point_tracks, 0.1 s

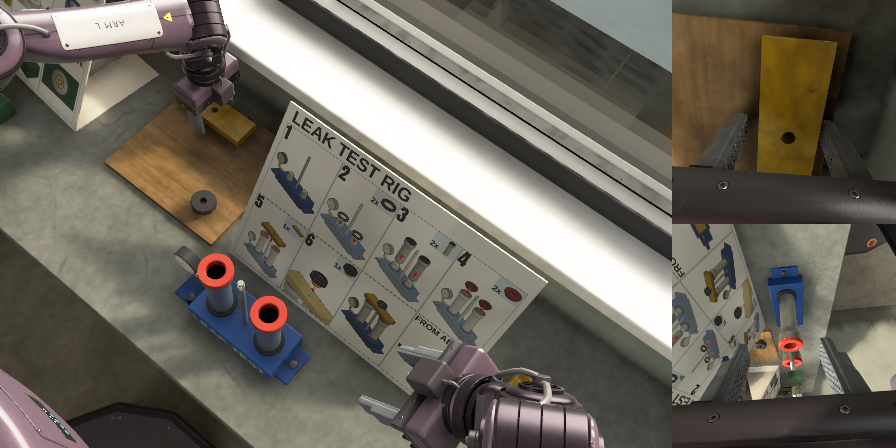R 62 178 707, -53 1 85, -63 67 -40, 64. L -223 -200 1130, -7 41 91, 60 -71 37, 66. Base. Camera 970, 10 -44 -89
0: (464.1, 404.3, 0.606)
1: (410.6, 351.3, 0.724)
2: (367.0, 408.2, 0.691)
10: (204.6, 70.8, 1.022)
11: (228.4, 97.8, 1.146)
12: (196.3, 128.2, 1.115)
base: (0.000, 0.000, 0.000)

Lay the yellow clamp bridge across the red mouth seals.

0: (464.0, 404.2, 0.606)
1: (410.5, 351.2, 0.724)
2: (366.9, 408.1, 0.691)
10: (204.9, 71.1, 1.021)
11: (221.4, 104.9, 1.139)
12: (204.2, 121.3, 1.122)
